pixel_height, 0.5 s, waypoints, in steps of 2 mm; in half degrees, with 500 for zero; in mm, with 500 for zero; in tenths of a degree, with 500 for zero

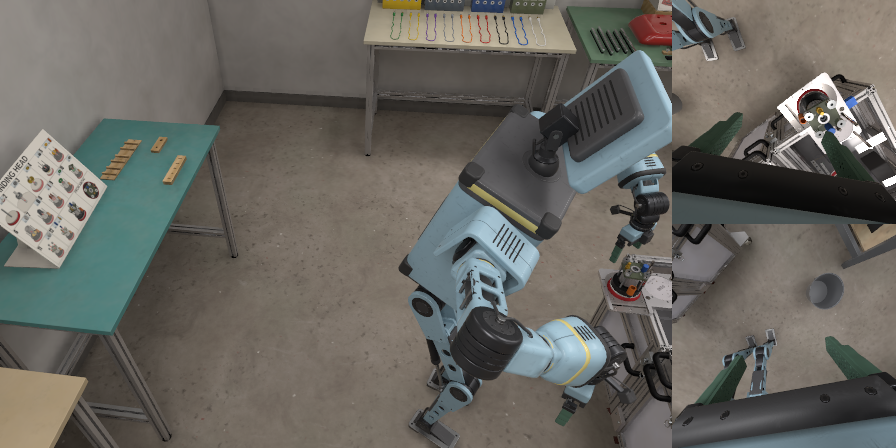R 513 1115 572, 0 100 1, -56 1 -83, 110. L 932 1266 1163, 0 100 0, 86 0 52, 110. Base. Camera 2107, -1 70 72, 100 2 0

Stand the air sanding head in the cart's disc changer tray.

done
